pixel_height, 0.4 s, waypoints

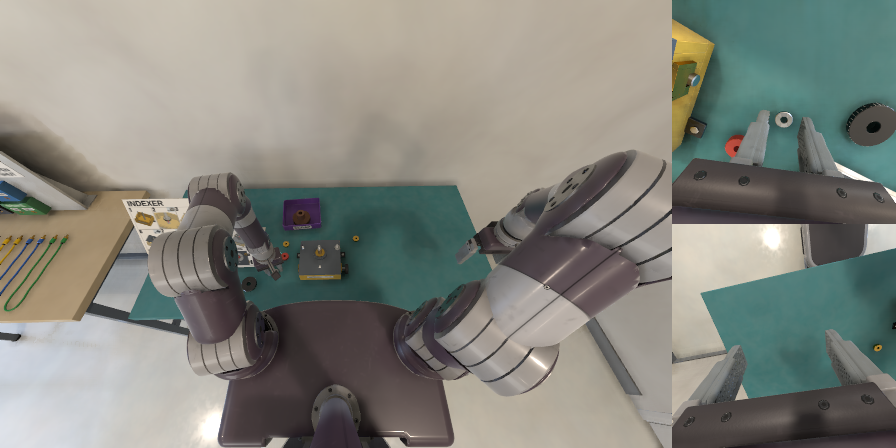R 391 564 255, 0 100 0, -100 0 0, 94. L -244 842 331, 0 100 0, -93 0 -37, 36. Base. Head 0 57. Camera 869, 0 84 54, 100 0 0

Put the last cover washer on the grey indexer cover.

R478257305 L274270012 B500500500
